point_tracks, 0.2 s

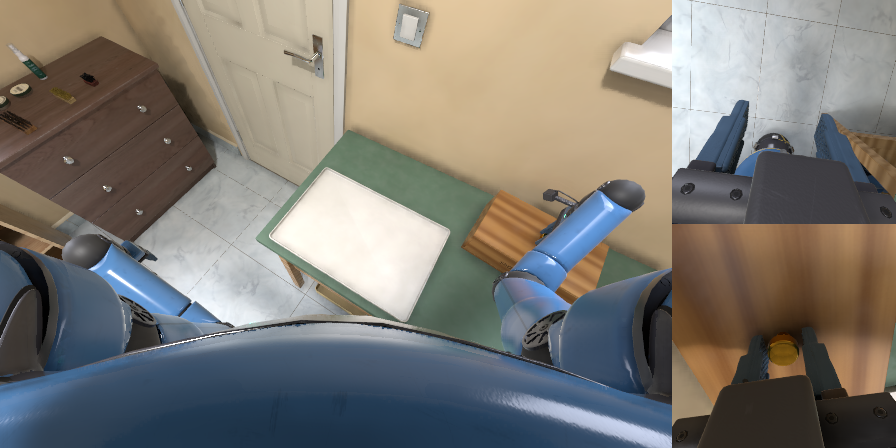R 619 42 765, 0 46 89, -62 70 -36, 35. L -550 122 725, -25 29 93, 57 -73 38, 66. Base. Camera 817, 0 -46 -89
0: (578.2, 218.0, 0.659)
1: (547.1, 230.6, 0.775)
2: (541.0, 243.9, 0.755)
10: (115.8, 259.7, 0.614)
11: (151.7, 254.5, 0.741)
12: (125.5, 278.8, 0.709)
base: (0.000, 0.000, 0.000)

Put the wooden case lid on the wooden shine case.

0: (583.3, 215.4, 0.642)
1: (551.0, 228.5, 0.759)
2: (544.7, 242.0, 0.739)
10: (115.7, 259.7, 0.614)
11: (151.6, 254.5, 0.741)
12: (125.4, 278.8, 0.709)
